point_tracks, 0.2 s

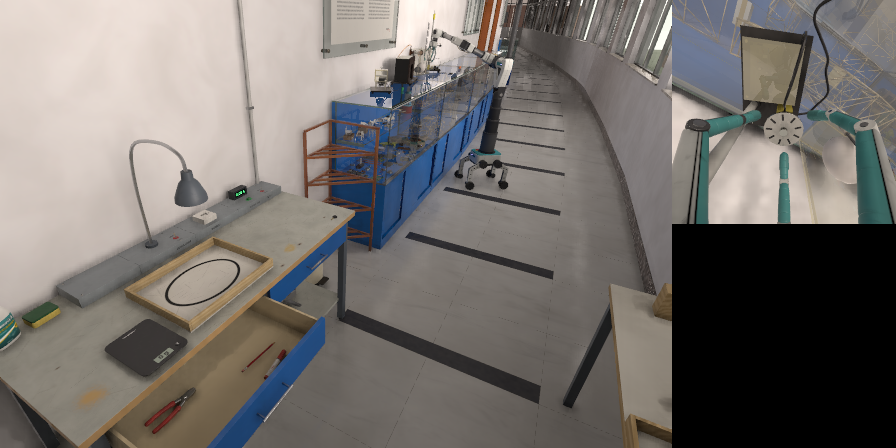R 1070 -1880 4302, -18 85 49, -47 36 -81, 80, tips 0 -47 200, 40 23 199, -40 23 199. Base. Camera 1778, 1 -87 -49
0: (431.3, 48.2, 4.243)
1: (429.2, 59.4, 4.343)
2: (426.8, 59.5, 4.262)
3: (0.000, -0.047, 0.200)
4: (0.040, 0.023, 0.199)
5: (-0.040, 0.023, 0.199)
base: (0.000, 0.000, 0.000)

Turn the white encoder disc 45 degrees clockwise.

0: (431.3, 48.2, 4.243)
1: (429.0, 59.4, 4.335)
2: (427.1, 59.5, 4.269)
3: (0.000, -0.036, 0.200)
4: (0.030, 0.017, 0.199)
5: (-0.030, 0.017, 0.199)
